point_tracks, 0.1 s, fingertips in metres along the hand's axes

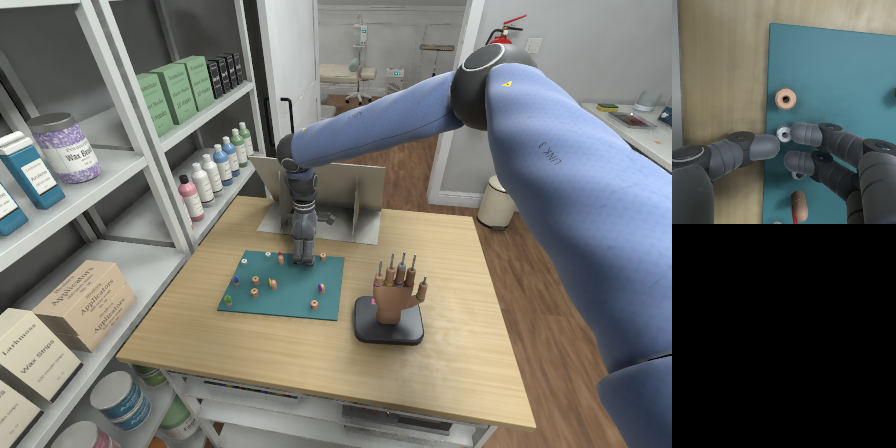R -88 103 960, 0 82 57, -10 56 -82, 6, tips 0 -16 158, 15 15 160, -15 11 159. Camera 1568, 0 -79 -62
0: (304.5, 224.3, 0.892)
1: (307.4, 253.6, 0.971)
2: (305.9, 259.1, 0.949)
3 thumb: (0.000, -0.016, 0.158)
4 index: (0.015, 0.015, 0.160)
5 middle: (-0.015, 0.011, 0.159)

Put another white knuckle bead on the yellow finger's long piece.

0: (304.5, 224.5, 0.892)
1: (307.2, 254.3, 0.968)
2: (306.1, 258.6, 0.952)
3 thumb: (0.000, -0.013, 0.156)
4 index: (0.015, 0.012, 0.159)
5 middle: (-0.015, 0.009, 0.158)
